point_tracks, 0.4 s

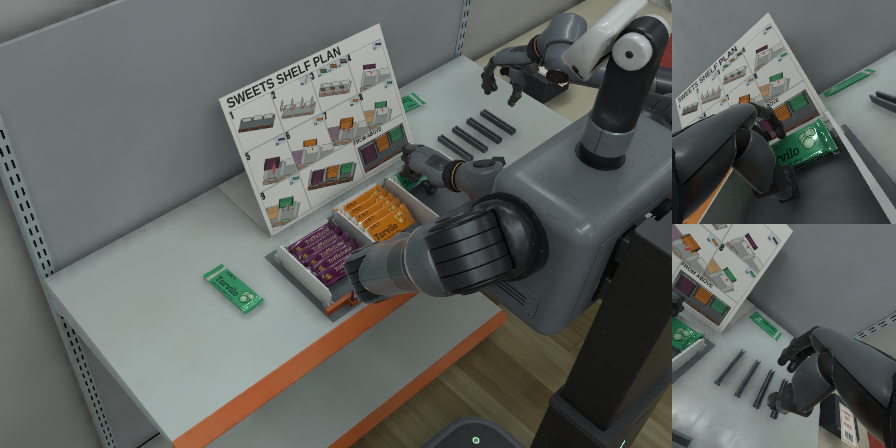R 361 -285 1715, -3 68 73, -66 -56 50, 42, tips 17 17 124, 26 76 125, 6 76 125, -13 40 67. L 168 -104 1712, -32 34 88, 69 72 -3, 24, tips 17 -19 108, 26 -74 109, 6 -45 63, -14 -43 57. Base. Camera 1194, 3 -69 -73
0: (511.2, 45.8, 1.628)
1: (511.3, 99.3, 1.700)
2: (489.6, 85.6, 1.731)
3: (0.017, 0.017, 0.124)
4: (0.026, 0.076, 0.125)
5: (0.006, 0.076, 0.125)
6: (-0.013, 0.040, 0.067)
10: (436.1, 151.8, 1.606)
11: (419.3, 182.4, 1.712)
12: (405.2, 167.8, 1.713)
13: (0.017, -0.019, 0.108)
14: (0.026, -0.074, 0.109)
15: (0.006, -0.045, 0.063)
16: (-0.014, -0.043, 0.057)
base: (0.000, 0.000, 0.000)

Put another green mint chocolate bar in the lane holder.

0: (511.1, 45.8, 1.628)
1: (511.3, 99.3, 1.700)
2: (489.5, 85.6, 1.731)
4: (0.027, 0.076, 0.125)
5: (0.006, 0.075, 0.124)
6: (-0.013, 0.040, 0.066)
10: (437.8, 152.4, 1.605)
11: (422.0, 184.1, 1.710)
12: (405.7, 167.2, 1.711)
13: (0.017, -0.013, 0.110)
14: (0.027, -0.080, 0.111)
15: (0.006, -0.044, 0.067)
16: (-0.014, -0.042, 0.060)
